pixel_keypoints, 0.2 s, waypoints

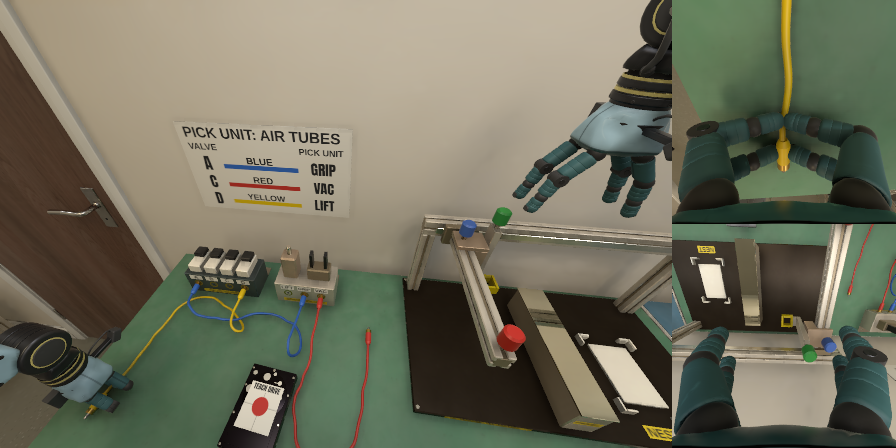R 355 -37 386, 0 78 63, -100 -6 7, 112, tips 19 -66 131, 19 66 131, -19 66 131, -19 -66 131. L -480 365 552, 0 77 64, 97 16 -20, 0, tips 19 7 108, 19 -8 108, -19 -12 107, -19 11 107. Base. Camera 622, 0 -78 -63

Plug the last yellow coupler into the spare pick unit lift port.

R791337501t500500500i500500500m500500500r500500500 L233714473276751475267745479t500489490i500517484m500517486r500483486 B500500500
